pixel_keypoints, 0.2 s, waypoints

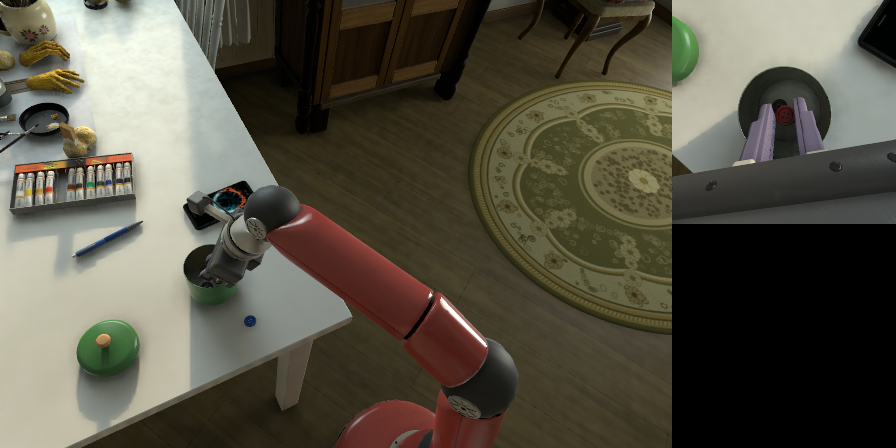R -213 73 773, -57 39 72, 18 -79 58, 20. Camera 765, 13 -56 -82

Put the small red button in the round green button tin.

R394532524369582530375560521
